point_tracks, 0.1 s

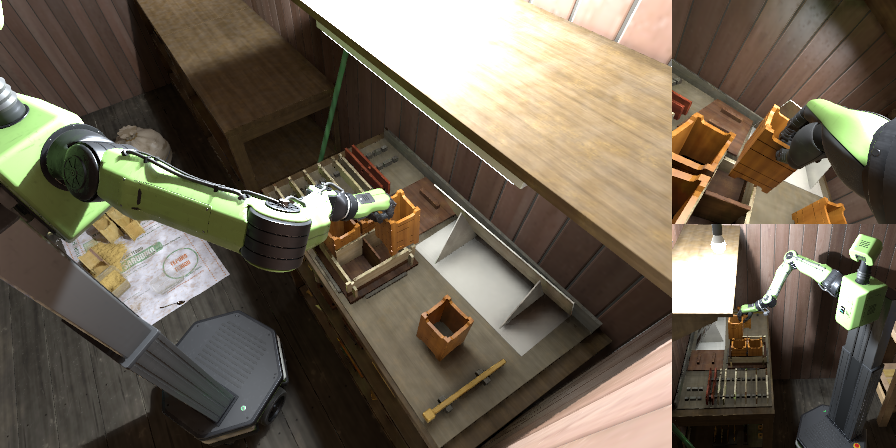R 119 -17 1007, 39 49 78, 82 -57 -5, 2, tips 15 40 124, 22 57 125, 9 57 126, -10 38 58. Base. Camera 1054, -8 -60 -80
0: (365.9, 190.8, 0.913)
1: (377.5, 218.9, 1.007)
2: (384.5, 214.0, 1.006)
3: (0.015, 0.040, 0.124)
4: (0.022, 0.057, 0.125)
5: (0.009, 0.057, 0.126)
6: (-0.010, 0.038, 0.058)
base: (0.000, 0.000, 0.000)

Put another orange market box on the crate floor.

0: (364.6, 190.8, 0.913)
1: (376.4, 218.5, 1.008)
2: (382.8, 214.2, 1.007)
3: (0.019, 0.070, 0.109)
4: (0.020, 0.040, 0.118)
5: (0.006, 0.042, 0.117)
